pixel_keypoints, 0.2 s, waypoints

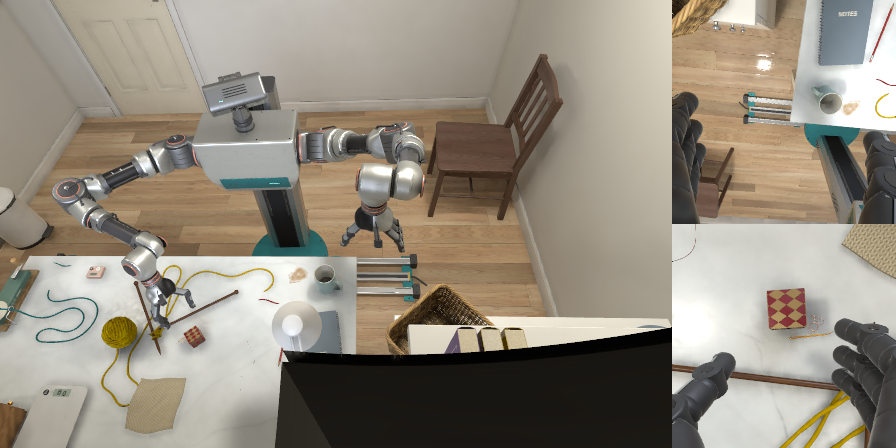R -538 304 1315, 32 79 52, -78 53 -33, 79, tips 0 -50 145, 23 48 146, 0 48 146, -23 48 146. L 97 45 1018, 6 59 81, -100 2 5, 126, tips 0 76 145, 23 -74 147, 0 -74 147, -23 -74 147. Base. Camera 1335, -6 -59 -81

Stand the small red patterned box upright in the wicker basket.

R327605507361626508332655506t500500499i500499500m500499500r500499500 L536483500 B500500500
